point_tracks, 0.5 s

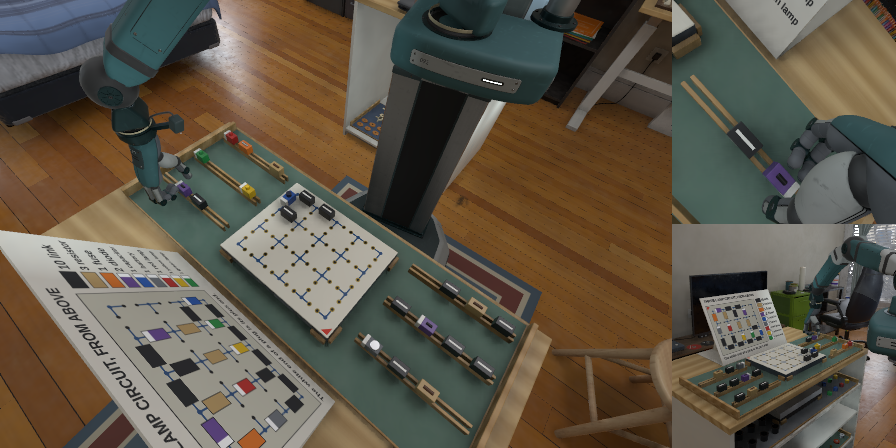R -329 -102 700, 30 5 95, -48 87 11, 19, tips 16 42 123, 23 76 99, 5 77 104. Base. Camera 599, 5 -56 -83
0: (135.3, 164.2, 0.586)
1: (188.1, 168.4, 0.698)
2: (180.3, 184.4, 0.702)
3: (0.016, 0.042, 0.123)
4: (0.023, 0.076, 0.099)
5: (0.005, 0.077, 0.104)
base: (0.000, 0.000, 0.000)

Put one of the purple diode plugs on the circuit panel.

0: (138.1, 168.8, 0.595)
1: (190.1, 172.4, 0.707)
2: (182.2, 188.2, 0.711)
5: (0.005, 0.078, 0.104)
